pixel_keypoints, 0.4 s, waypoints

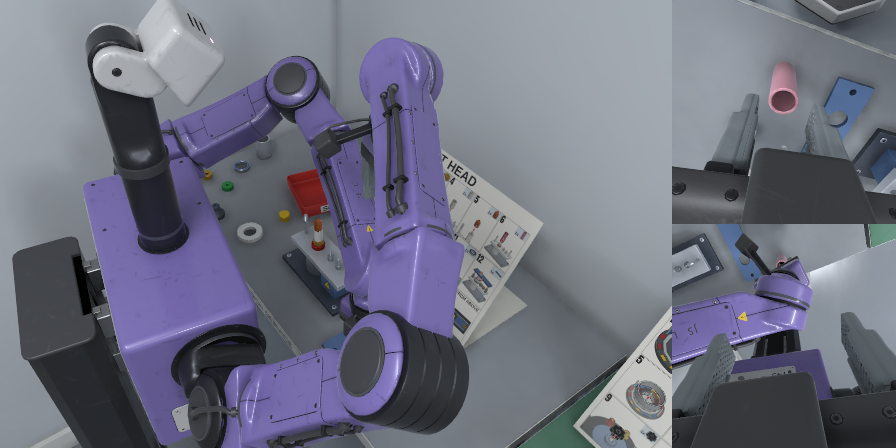R 74 -16 835, 0 72 70, 41 64 -65, 94. L 56 223 1066, 0 72 70, -68 -51 53, 43. Base. Camera 1014, 0 -72 -70

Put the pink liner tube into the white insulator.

R559374500 L533661544 B500500500
